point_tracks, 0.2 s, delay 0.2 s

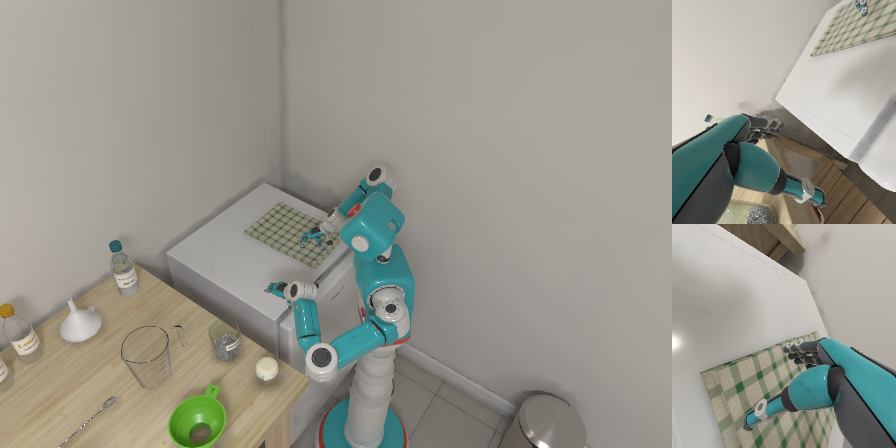R -85 82 1806, -7 75 66, -99 -15 6, 63, tips 10 -7 81, 14 69 82, 2 70 82, -8 71 80, -18 68 68. L -165 222 1524, -20 63 75, 69 63 -36, 63, tips 11 8 81, 14 -70 82, 3 -71 82, -8 -72 79, -19 -72 65. Camera 1322, 5 -75 -66
0: (312.8, 220.8, 1.727)
1: (322.8, 247.8, 1.804)
2: (299.8, 244.3, 1.808)
3: (0.010, -0.007, 0.081)
4: (0.014, 0.069, 0.082)
5: (0.002, 0.070, 0.082)
6: (-0.008, 0.071, 0.080)
7: (-0.018, 0.068, 0.068)
10: (285.1, 274.5, 1.434)
11: (289.3, 306.2, 1.509)
12: (271.4, 287.3, 1.539)
13: (0.011, 0.008, 0.081)
14: (0.014, -0.070, 0.082)
15: (0.003, -0.071, 0.082)
16: (-0.008, -0.072, 0.079)
17: (-0.019, -0.072, 0.065)

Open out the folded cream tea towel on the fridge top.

0: (312.9, 222.9, 1.732)
1: (322.2, 249.5, 1.810)
2: (300.3, 246.1, 1.813)
3: (0.010, -0.003, 0.082)
4: (0.014, 0.066, 0.083)
5: (0.002, 0.067, 0.082)
6: (-0.008, 0.065, 0.080)
7: (-0.018, 0.066, 0.069)
14: (0.014, -0.069, 0.082)
15: (0.003, -0.070, 0.082)
16: (-0.009, -0.070, 0.080)
17: (-0.018, -0.069, 0.068)
